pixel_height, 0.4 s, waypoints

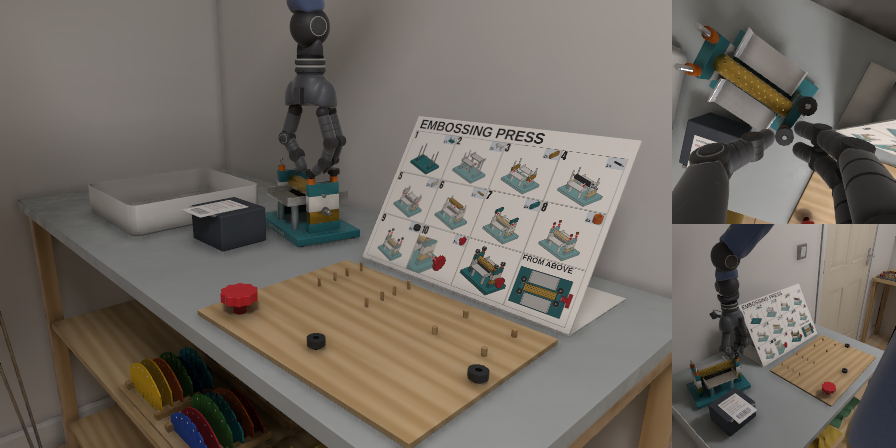R -50 220 1138, 0 100 0, 87 0 -50, 24, tips 0 -24 177, 15 22 178, -15 23 178. Base. Camera 389, 0 29 96, 100 0 0

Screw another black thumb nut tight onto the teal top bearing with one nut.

R310162169500436500499t500500500i500499500m500500501 B500500500
